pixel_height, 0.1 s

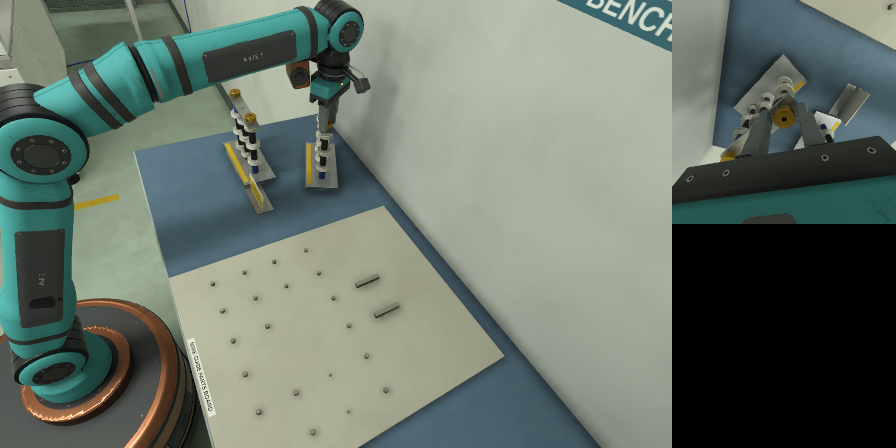R 29 501 762, 0 100 1, -47 0 -88, 34. Base. Camera 701, 7 75 65, 100 -10 0

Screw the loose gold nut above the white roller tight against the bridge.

R326122199500431500500 B500500500
